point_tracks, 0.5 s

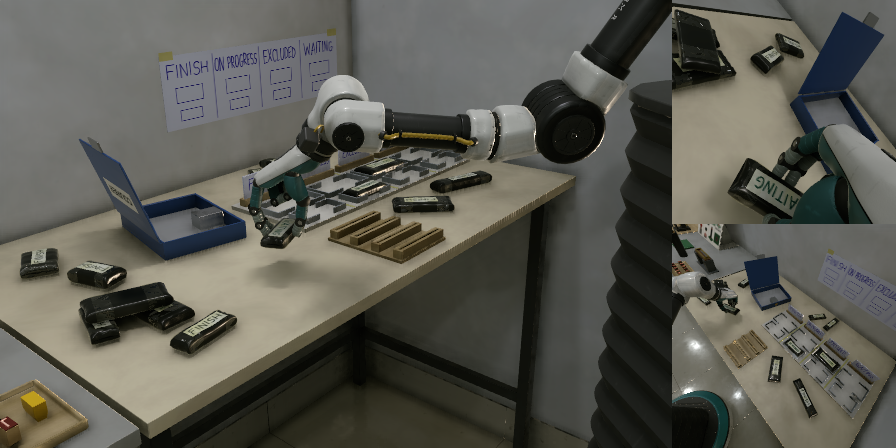R -87 6 1078, 4 93 37, -95 -8 29, 32, tips 14 22 124, 24 69 125, 6 69 125, -10 43 56, -22 42 51. Base. Camera 476, -3 -93 -37
0: (275.1, 153.5, 1.034)
1: (295.7, 228.0, 1.071)
2: (265.1, 225.5, 1.086)
3: (0.014, 0.022, 0.124)
4: (0.024, 0.069, 0.125)
5: (0.006, 0.069, 0.125)
6: (-0.010, 0.043, 0.056)
7: (-0.022, 0.042, 0.051)
base: (0.000, 0.000, 0.000)

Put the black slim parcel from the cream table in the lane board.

0: (302.6, 147.6, 1.062)
1: (317.9, 218.7, 1.106)
2: (295.0, 219.8, 1.105)
3: (0.015, 0.043, 0.118)
4: (0.023, 0.059, 0.122)
5: (0.006, 0.058, 0.121)
7: (-0.021, 0.041, 0.052)
